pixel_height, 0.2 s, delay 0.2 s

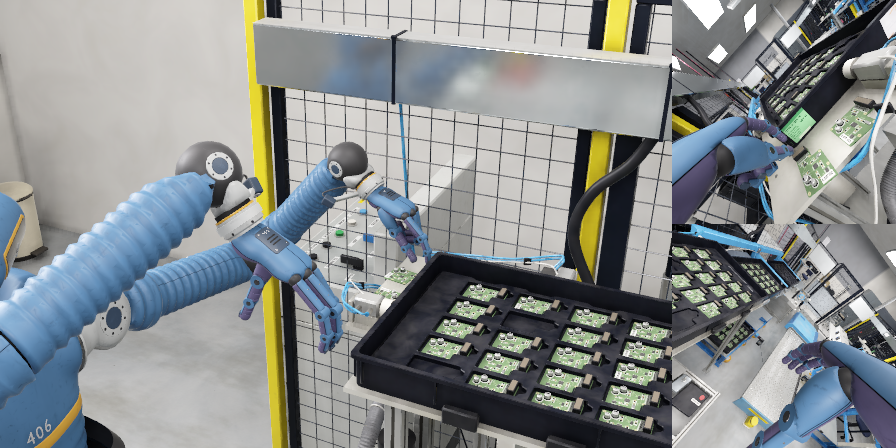R -78 631 979, 0 100 0, 89 0 -46, 116, tips 15 -27 139, 23 111 142, 6 111 142, -11 111 137. L 129 846 1571, 22 96 -16, -78 27 56, 0, tips 24 -72 137, 23 -106 143, 6 -35 81, -9 -31 70. Camera 885, -1 44 90, 100 2 0

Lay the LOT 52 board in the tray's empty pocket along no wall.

R286324253500500500500 L404265017t500497498i500500500m501500500r500500500
